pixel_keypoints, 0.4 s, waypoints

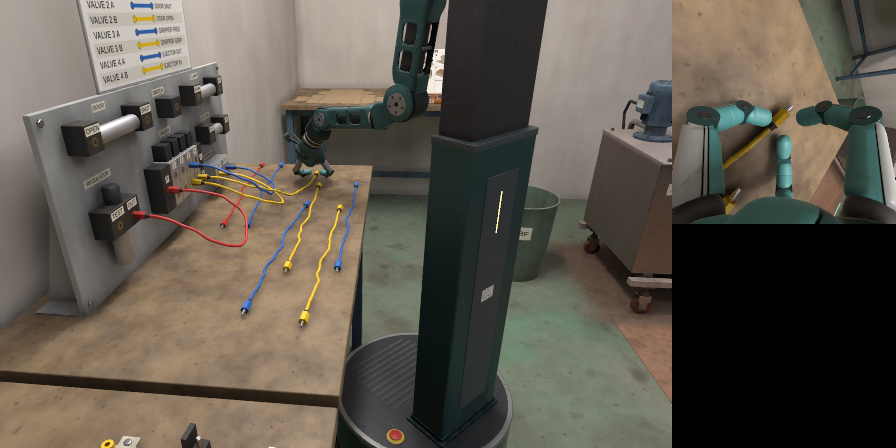R -64 -176 1518, 11 41 91, 91 -41 8, 32, tips 0 -24 136, 21 12 136, -21 12 136. Base. Camera 1290, -2 -91 -42

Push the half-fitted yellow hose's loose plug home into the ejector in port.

R474395507471429507489418507t500500500i499500500m501500500 B500500500
